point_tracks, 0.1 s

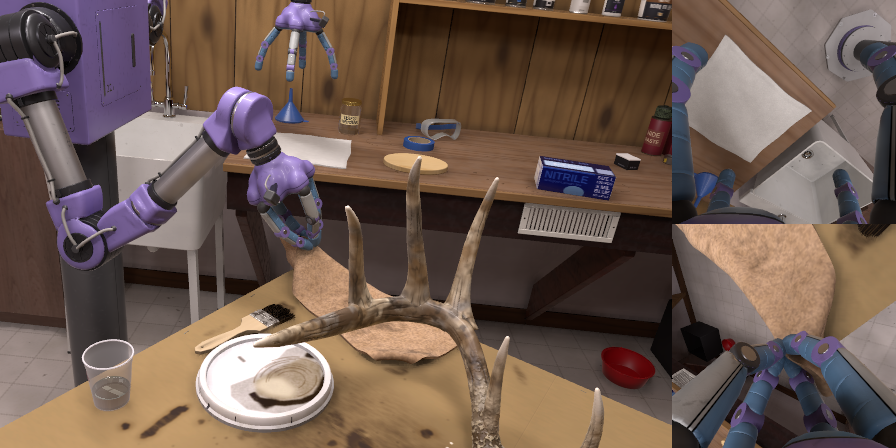R -51 26 1141, 41 82 40, -65 -4 76, 0, tips 0 -8 180, 12 -2 181, -3 12 181, -10 1 181. L -113 -445 1676, -9 91 41, -10 40 -91, 195, tips 0 110 179, 110 0 179, 0 -110 179, -110 0 179. Camera 583, 9 -91 -41
0: (281.3, 184.6, 1.093)
1: (312.1, 236.7, 1.133)
2: (305.6, 236.2, 1.149)
3: (0.000, -0.008, 0.180)
4: (0.012, -0.002, 0.181)
5: (-0.003, 0.012, 0.181)
6: (-0.010, 0.001, 0.181)
10: (298.4, 24.4, 1.627)
11: (289.3, 74.4, 1.577)
12: (301.2, 62.6, 1.774)
13: (0.000, 0.110, 0.179)
14: (0.110, 0.000, 0.179)
15: (0.000, -0.110, 0.179)
16: (-0.110, 0.000, 0.179)

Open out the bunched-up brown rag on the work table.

0: (283.3, 181.9, 1.094)
1: (314.2, 233.7, 1.135)
2: (307.8, 233.3, 1.150)
3: (0.000, 0.023, 0.158)
4: (-0.031, 0.000, 0.147)
5: (0.000, -0.033, 0.147)
6: (0.031, 0.000, 0.147)
10: (298.4, 24.4, 1.627)
11: (289.3, 74.4, 1.578)
12: (301.3, 62.7, 1.774)
